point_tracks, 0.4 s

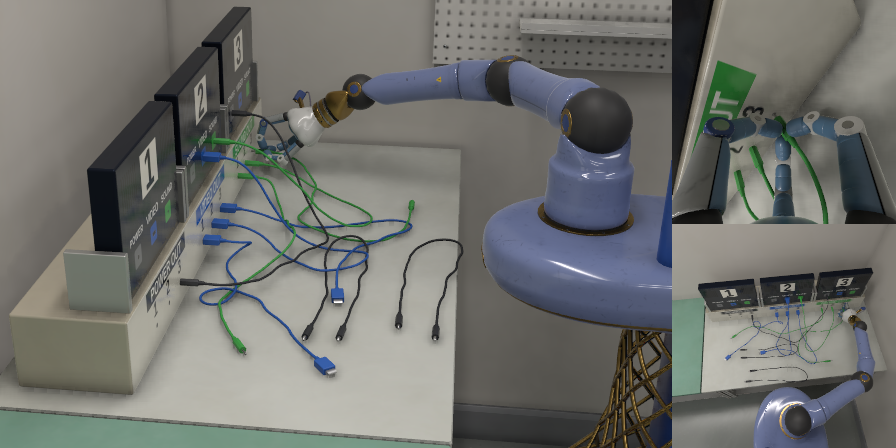R -157 -155 2236, -82 47 32, 56 77 30, 8, tips 0 -11 132, 11 5 131, -11 6 131. Base. Camera 1645, 1 -91 -42
0: (307.7, 122.7, 2.199)
1: (258.4, 145.5, 2.232)
2: (265.9, 155.9, 2.241)
3: (0.000, -0.011, 0.132)
4: (0.011, 0.005, 0.131)
5: (-0.011, 0.006, 0.131)
base: (0.000, 0.000, 0.000)

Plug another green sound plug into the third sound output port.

0: (305.7, 123.5, 2.200)
1: (256.6, 146.2, 2.234)
2: (261.8, 153.7, 2.240)
3: (0.000, -0.007, 0.129)
4: (-0.011, -0.001, 0.112)
5: (0.010, -0.001, 0.113)
base: (0.000, 0.000, 0.001)
